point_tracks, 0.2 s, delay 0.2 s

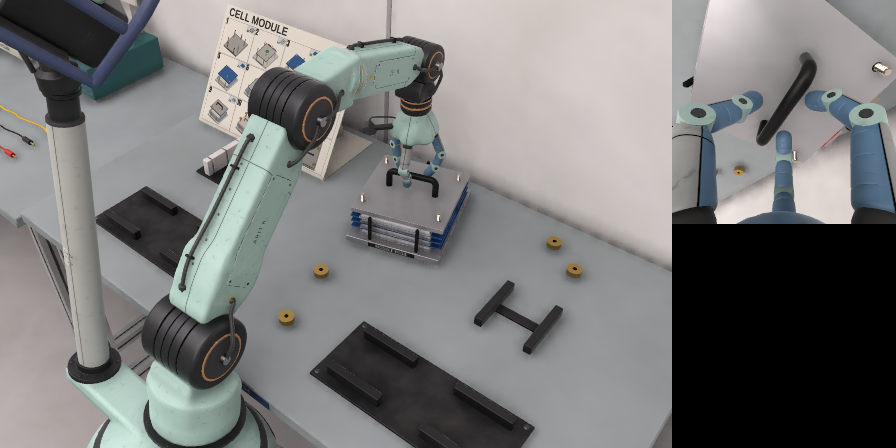R 157 -106 1426, 3 76 64, 41 -60 69, 46, tips 0 -31 147, 27 16 147, -26 15 147. Base. Camera 991, -2 -75 -66
0: (414.2, 120.9, 1.348)
1: (406.3, 180.2, 1.403)
2: (417.0, 162.5, 1.448)
3: (0.000, -0.031, 0.147)
4: (0.027, 0.016, 0.147)
5: (-0.026, 0.015, 0.147)
base: (0.000, 0.000, 0.000)

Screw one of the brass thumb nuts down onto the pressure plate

0: (415.2, 104.7, 1.324)
1: (407.0, 165.9, 1.379)
2: (418.0, 148.1, 1.425)
3: (0.000, -0.032, 0.146)
5: (-0.027, 0.015, 0.147)
